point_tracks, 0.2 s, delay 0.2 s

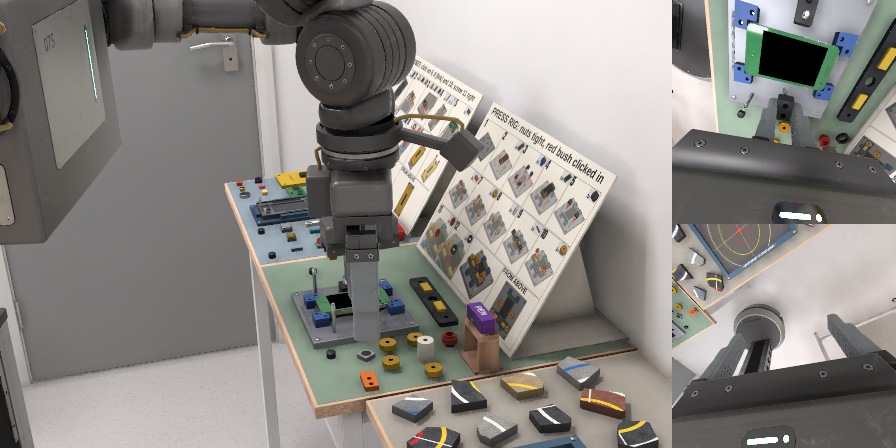R 26 59 777, 5 92 39, -2 39 -92, 110. L 40 101 1378, 6 92 39, 97 -15 20, 19. Base. Camera 699, -5 -92 -39
0: (359.8, 159.4, 0.730)
1: (364.5, 258.8, 0.837)
2: (365.7, 327.8, 0.717)
10: (357.5, 216.8, 1.332)
11: (373.3, 286.8, 1.382)
12: (349.0, 290.8, 1.374)
base: (0.000, 0.000, 0.000)

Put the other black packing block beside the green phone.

0: (359.6, 159.5, 0.730)
1: (364.5, 258.8, 0.836)
2: (365.6, 328.0, 0.717)
10: (357.9, 223.0, 1.335)
11: (367.4, 293.9, 1.383)
12: (354.9, 295.8, 1.379)
